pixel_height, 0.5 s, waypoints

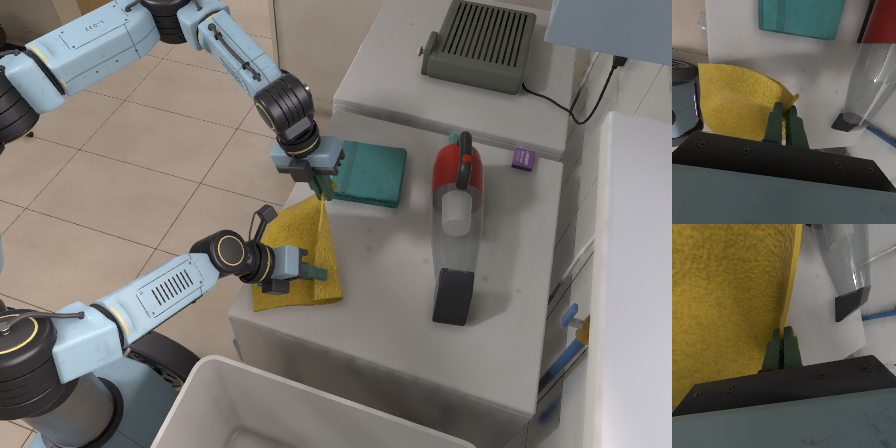R -26 808 507, 72 65 25, 70 -67 -24, 3. L -14 723 629, 30 96 -3, 90 -29 -31, 7. Camera 858, 1 79 61, 100 -1 0

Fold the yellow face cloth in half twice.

R313264107500500500497 L340196131500500500501
